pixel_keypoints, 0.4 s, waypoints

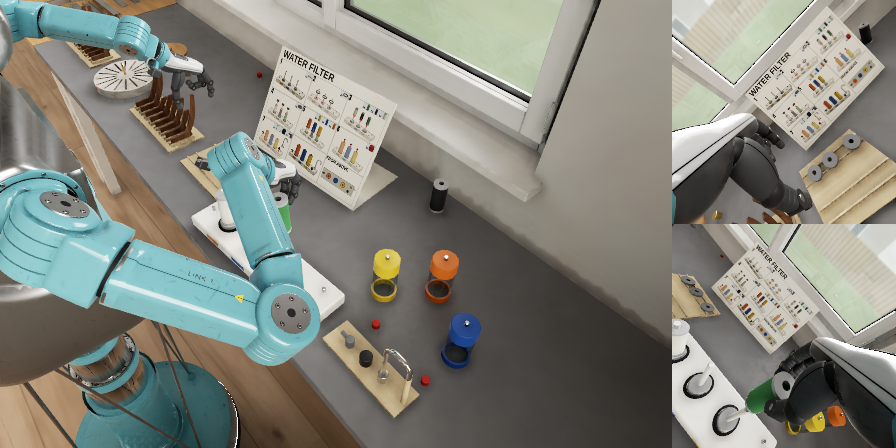R -114 -41 1000, -1 68 73, 58 -60 55, 31, tips 15 22 124, 24 68 125, 7 69 125. L -364 -324 1282, 0 68 73, -77 47 -43, 50, tips 15 -2 124, 15 -90 125, 6 -44 74. Base. Camera 948, 0 -68 -73

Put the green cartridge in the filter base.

R435410503434487505446471498t501516497i499492498m500492497 L349248500347320499372304501i500500500m500500500 B501500500
